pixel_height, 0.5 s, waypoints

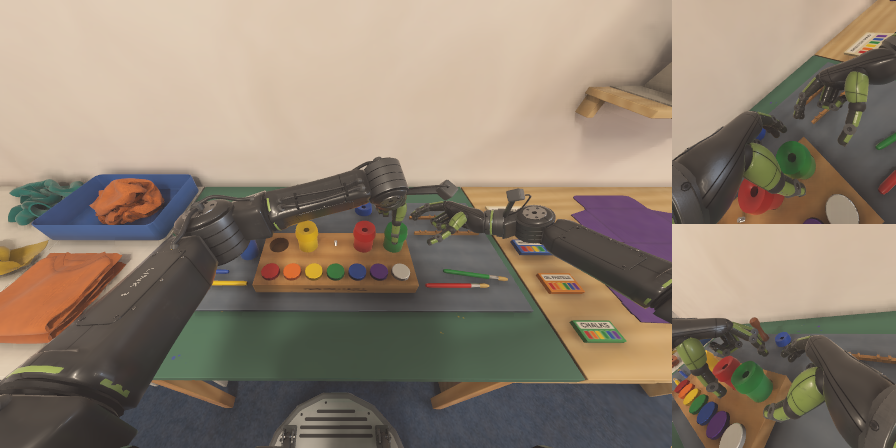R 232 428 414, -85 50 -15, -17 0 98, 79, tips 15 0 125, 24 94 125, 6 94 125, -10 40 66, -21 39 60. L 153 409 403, 15 99 -5, -26 -1 -96, 82, tips 16 2 125, 24 -95 126, 6 -95 125, -10 -40 66, -21 -39 59. Base. Head 0 45. Camera 531, 0 71 71, 100 0 0

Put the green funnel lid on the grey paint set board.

R422226105500500500501t500499500i500500500m500500500r500500500l500500500 L394230104500500500456t499479499i500517499m500518500r500500500l501501500 B500500500
